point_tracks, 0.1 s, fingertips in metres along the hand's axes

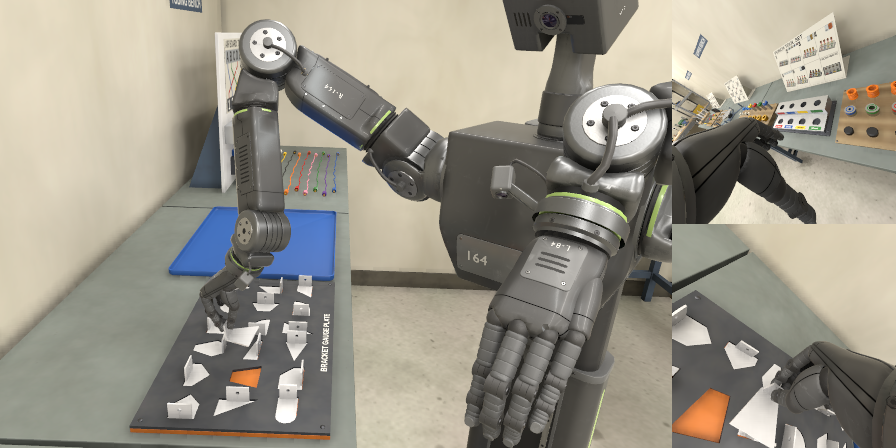R -194 175 894, 11 90 41, -96 -1 28, 0, tips 13 32 104, 20 43 105, 6 44 105, -8 36 47, -19 35 42. L 133 123 391, -3 94 35, 65 -25 72, 81, tips 13 10 103, 18 -89 104, 3 -90 105, -11 -90 102, -24 -88 86. Base. Camera 571, 4 -94 -35
0: (210.8, 262.9, 0.844)
1: (230.2, 322.6, 0.891)
2: (219.9, 321.8, 0.897)
3 thumb: (0.013, 0.032, 0.104)
4 index: (0.020, 0.043, 0.105)
5 middle: (0.006, 0.044, 0.105)
6 ring: (-0.008, 0.036, 0.047)
7 little: (-0.019, 0.035, 0.042)
10: (535.0, 238.0, 0.348)
11: (532.0, 353.7, 0.427)
12: (479.0, 416.2, 0.354)
13 thumb: (0.013, 0.010, 0.103)
14 index: (0.018, -0.089, 0.104)
15 middle: (0.003, -0.090, 0.105)
16 ring: (-0.011, -0.090, 0.102)
17 little: (-0.024, -0.088, 0.086)
base: (0.000, 0.000, 0.000)

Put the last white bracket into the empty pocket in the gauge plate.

0: (212.0, 282.3, 0.805)
1: (233.4, 341.7, 0.857)
2: (221.7, 342.1, 0.859)
3 thumb: (0.015, 0.045, 0.100)
4 index: (0.018, 0.036, 0.102)
5 middle: (0.005, 0.038, 0.102)
6 ring: (-0.008, 0.036, 0.046)
7 little: (-0.018, 0.035, 0.042)
10: (534.7, 237.7, 0.348)
11: (531.7, 353.5, 0.427)
12: (478.6, 415.7, 0.355)
